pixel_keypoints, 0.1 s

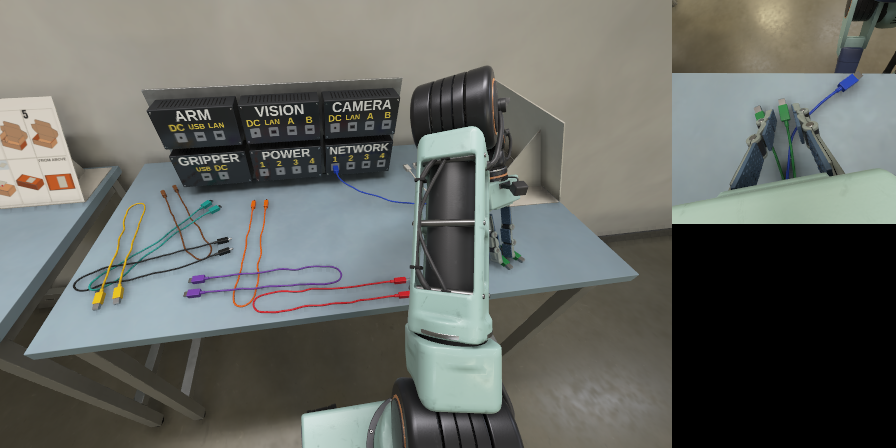R 412 68 682, 25 95 20, -90 30 -31, 30. Base. Head -8 45. Camera 559, 0 -71 -71

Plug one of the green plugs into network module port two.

R657475508670539508656549508 B500500500 E500501
